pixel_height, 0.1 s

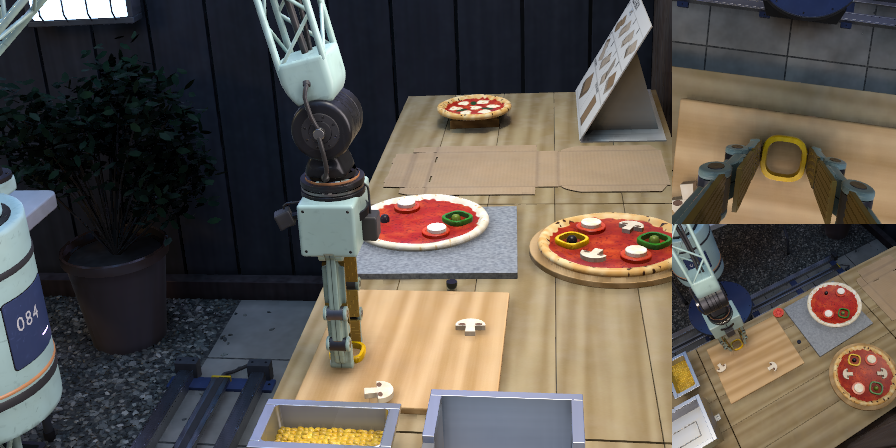R -46 743 1325, 0 100 0, 20 0 98, 56. Camera 780, -3 39 92, 100 8 0

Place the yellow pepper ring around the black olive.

R345338041500500500497
